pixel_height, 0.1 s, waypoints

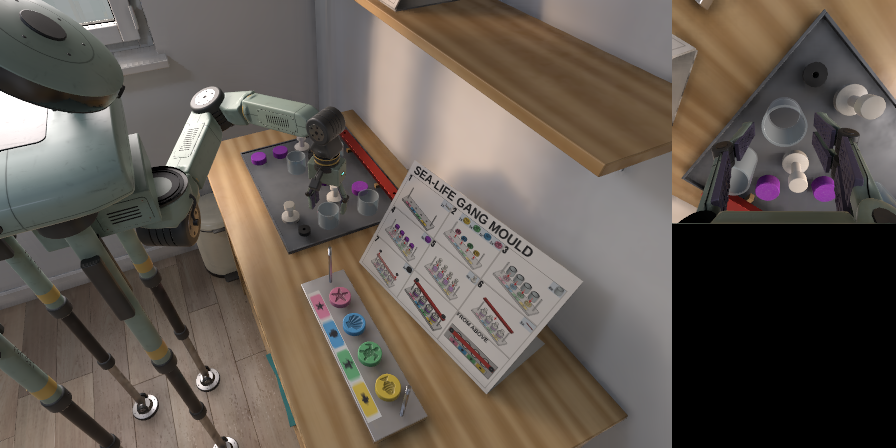R -26 778 830, 0 100 0, -92 0 39, 73. Base. Camera 853, -1 72 70, 100 1 0

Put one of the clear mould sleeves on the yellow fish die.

R327208059499500501500 B499500500
